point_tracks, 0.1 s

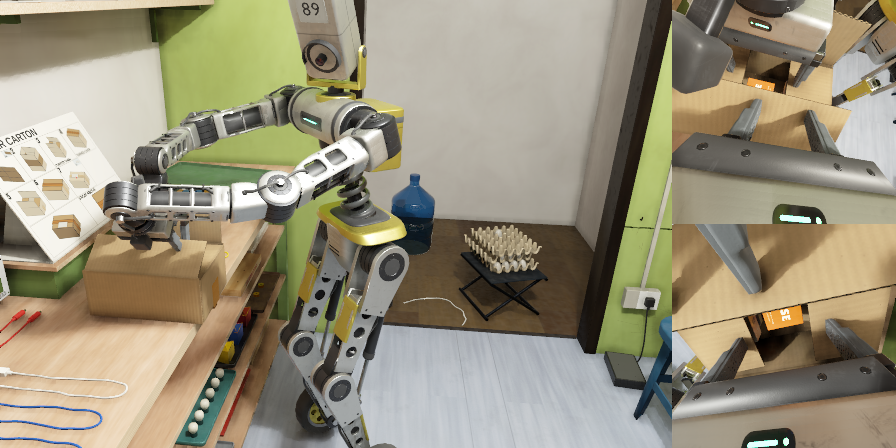R -411 53 1308, -2 93 38, -99 -6 9, 110. L -379 45 1215, 7 42 91, 99 4 -10, 60. Base. Camera 675, 1 -92 -38
0: (154.2, 197.4, 1.263)
1: (186.4, 247.4, 1.303)
2: (132.8, 244.0, 1.314)
10: (139.4, 220.4, 1.106)
11: (178.6, 244.5, 1.211)
12: (143.1, 242.8, 1.218)
base: (0.000, 0.000, 0.000)

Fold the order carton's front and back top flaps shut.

0: (154.3, 198.6, 1.263)
1: (186.9, 248.4, 1.303)
2: (133.2, 245.3, 1.315)
10: (140.7, 225.7, 1.114)
11: (179.2, 248.8, 1.219)
12: (143.8, 247.0, 1.226)
